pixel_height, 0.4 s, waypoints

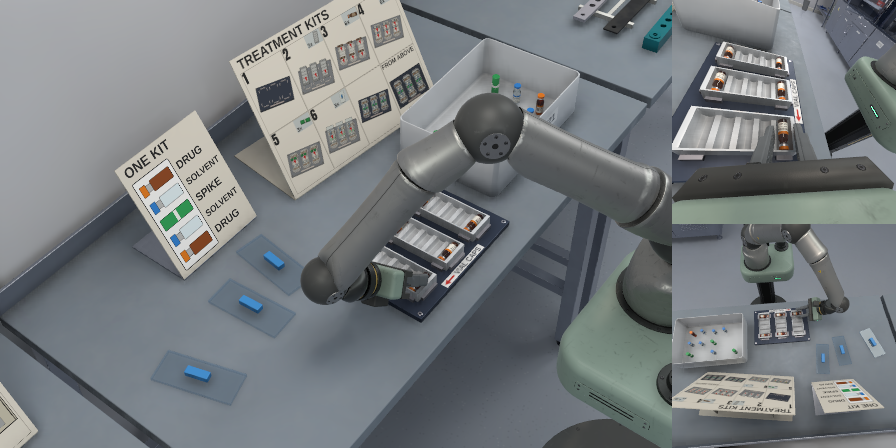R 62 1268 1078, 66 58 48, 73 -34 -59, 26. Camera 1312, -4 72 69, 100 6 0

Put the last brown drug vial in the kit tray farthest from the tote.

R413274049500501501501
